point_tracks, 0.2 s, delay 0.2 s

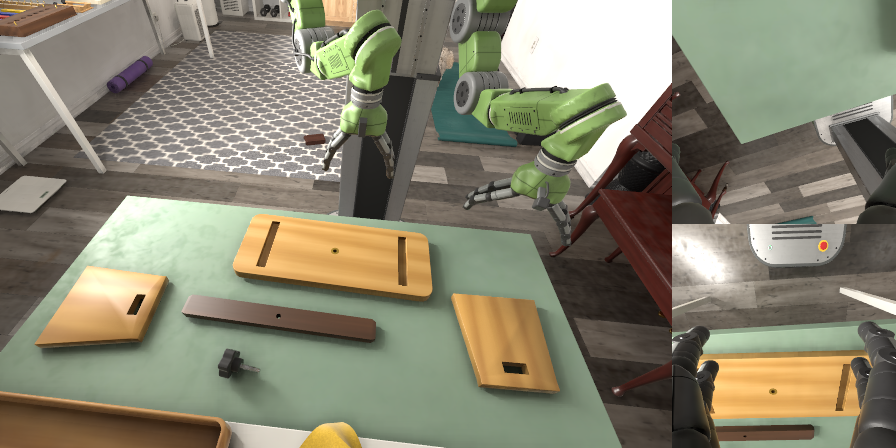R 52 -137 710, -4 67 74, 99 13 -6, 126, tips 18 -74 147, 18 74 147, -18 74 147, -18 -74 147. L 385 -5 674, -4 67 75, -88 -37 29, 126, tips 18 100 127, 18 -100 130, -18 -100 130, -18 100 130. Base. Camera 572, 4 -67 -74
0: (363.3, 114.8, 0.621)
1: (326.2, 159.7, 0.715)
2: (389.5, 167.0, 0.706)
3: (0.018, -0.074, 0.147)
4: (0.018, 0.074, 0.147)
5: (-0.018, 0.074, 0.147)
6: (-0.018, -0.074, 0.147)
10: (541.0, 178.3, 0.585)
11: (477.7, 209.0, 0.695)
12: (548.0, 233.6, 0.653)
13: (0.018, 0.100, 0.127)
14: (0.018, -0.100, 0.130)
15: (-0.018, -0.100, 0.130)
16: (-0.018, 0.100, 0.130)
base: (0.000, 0.000, 0.000)

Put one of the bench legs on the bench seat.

0: (363.3, 114.9, 0.621)
1: (326.2, 159.7, 0.715)
2: (389.5, 167.0, 0.706)
10: (543.0, 186.5, 0.568)
11: (481.0, 211.1, 0.690)
12: (547.6, 249.2, 0.624)
13: (0.018, 0.100, 0.128)
